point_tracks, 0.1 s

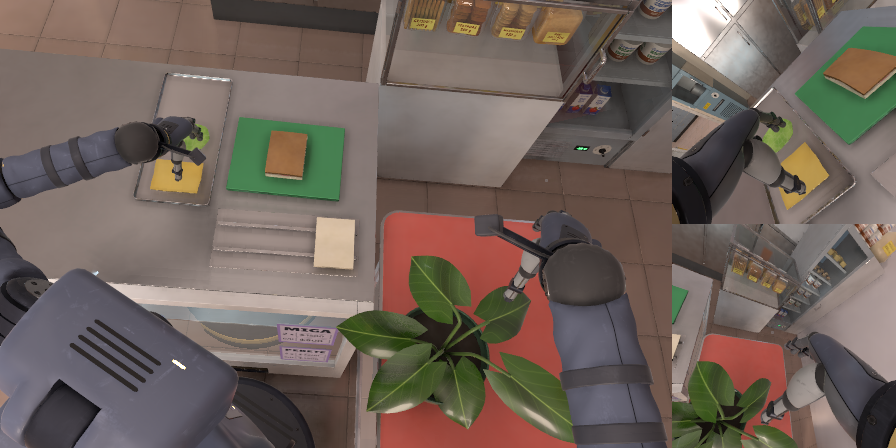R 267 50 728, -8 42 91, 52 -76 39, 96, tips 15 -12 123, 21 106 124, 4 106 125, -13 107 122, -28 104 102. L -323 -149 1133, -7 41 91, -25 88 -41, 91, tips 15 6 125, 24 -100 125, 7 -100 125, -10 -40 66, -21 -39 59. Base. Camera 1072, 7 -42 -91
0: (567.6, 222.6, 0.620)
1: (510.3, 292.5, 0.705)
2: (541.6, 227.1, 0.751)
3: (0.015, -0.012, 0.123)
4: (0.021, 0.106, 0.124)
5: (0.004, 0.106, 0.125)
6: (-0.013, 0.107, 0.122)
7: (-0.028, 0.104, 0.102)
10: (174.7, 121.7, 1.024)
11: (176.4, 175.5, 1.110)
12: (195.2, 133.5, 1.156)
13: (0.015, 0.006, 0.125)
14: (0.024, -0.100, 0.125)
15: (0.007, -0.100, 0.125)
16: (-0.010, -0.040, 0.066)
17: (-0.021, -0.039, 0.059)
base: (0.000, 0.000, 0.000)

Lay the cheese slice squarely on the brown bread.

0: (567.7, 222.6, 0.620)
1: (510.4, 292.5, 0.705)
2: (541.7, 227.0, 0.751)
10: (166.7, 124.4, 1.027)
11: (171.6, 178.3, 1.113)
12: (185.4, 135.3, 1.159)
14: (0.023, -0.100, 0.126)
15: (0.007, -0.099, 0.125)
17: (-0.021, -0.039, 0.060)
